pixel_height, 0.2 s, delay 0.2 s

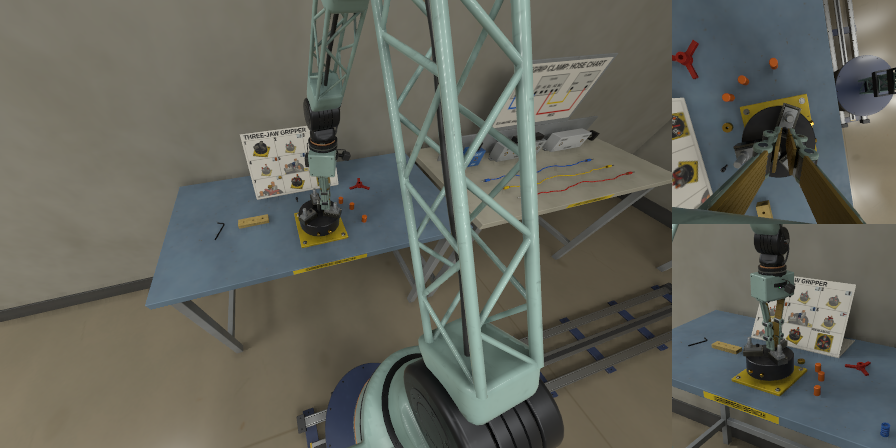R -40 596 647, 0 100 0, -6 0 -100, 11. Camera 745, 0 74 67, 100 0 0

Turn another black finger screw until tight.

R326201148501575500489
